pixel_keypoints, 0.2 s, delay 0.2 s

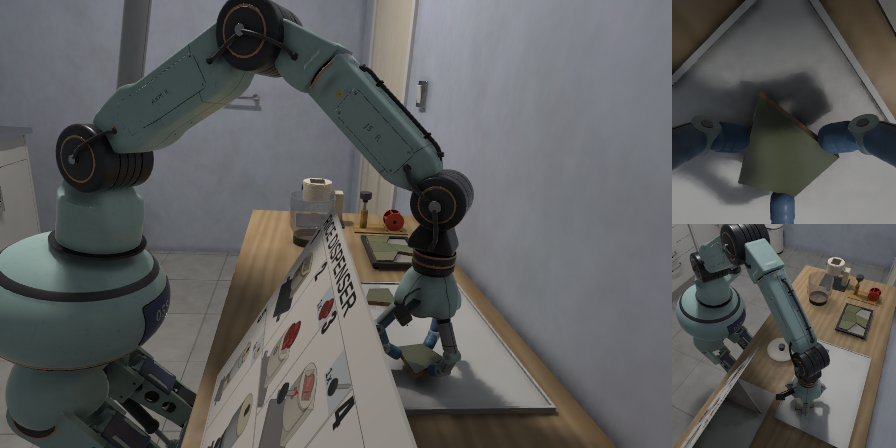R 126 205 656, -7 95 31, -44 -31 84, 52, tips 0 -34 137, 30 16 134, -30 16 134. Base. Camera 419, 7 -95 -32

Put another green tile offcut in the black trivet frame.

R593589499594711509571679490t500504498i493497498m507497498 B500500500
